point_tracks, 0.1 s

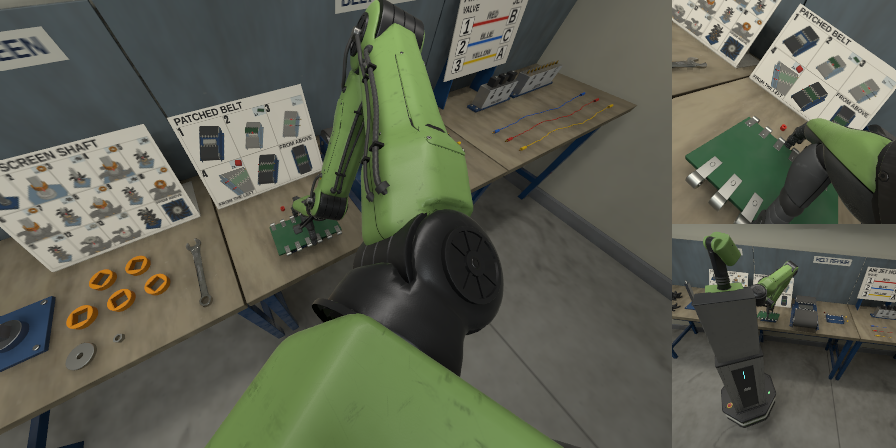R -94 5 694, -3 58 81, -57 -68 47, 96, tips 25 -18 120, 21 99 124, 4 122 115, -13 93 122. Base. Head -56 56. Camera 631, 0 -56 -83
0: (301.2, 198.6, 0.596)
1: (314.6, 237.9, 0.667)
2: (295.7, 212.3, 0.721)
3: (0.025, -0.018, 0.120)
4: (0.021, 0.099, 0.124)
5: (0.004, 0.122, 0.115)
6: (-0.013, 0.093, 0.122)
base: (0.000, 0.000, 0.000)
head: (-0.978, 0.980)

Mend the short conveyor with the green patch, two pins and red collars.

0: (301.0, 197.9, 0.593)
1: (314.5, 237.5, 0.663)
2: (295.5, 211.8, 0.717)
3: (0.019, -0.005, 0.123)
4: (0.022, 0.088, 0.125)
5: (0.004, 0.121, 0.115)
6: (-0.011, 0.078, 0.121)
